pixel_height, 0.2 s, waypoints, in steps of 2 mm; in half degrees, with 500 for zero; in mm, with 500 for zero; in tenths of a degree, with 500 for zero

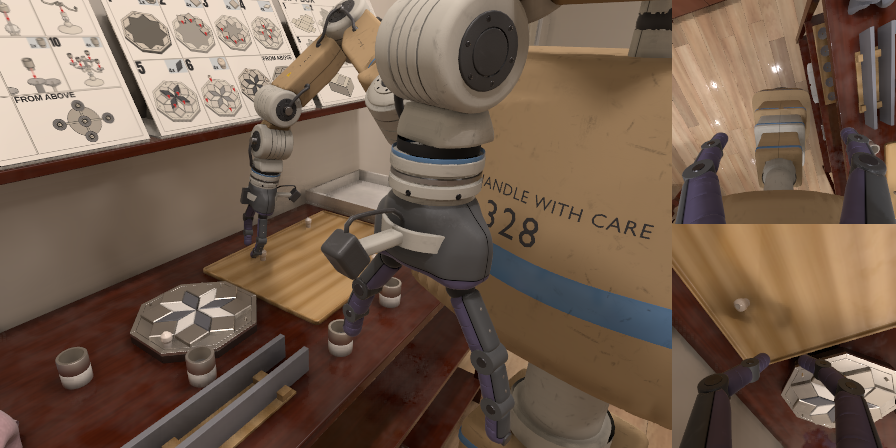R -179 429 862, -24 97 3, 43 13 -89, 32, tips 0 -24 146, 0 24 147. L 66 244 279, 0 100 0, -64 0 77, 126, tips 0 75 146, 0 -74 147. Base. Camera 1276, 0 40 92, 100 -1 0

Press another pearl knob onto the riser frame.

R260235423499517505501t500500500i500501500 L414364516500500500500 B500500500
